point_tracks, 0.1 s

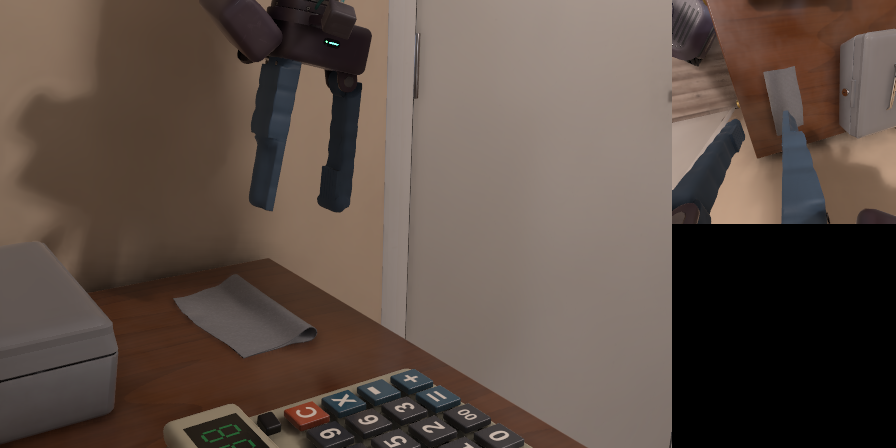R -69 -28 753, -20 97 16, -82 -8 -57, 69. Camera 313, 0 -96 -28
0: (289.7, 76.5, 0.734)
1: (304.1, 199.7, 0.778)
2: (226.9, 190.9, 0.727)

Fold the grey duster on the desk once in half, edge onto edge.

done
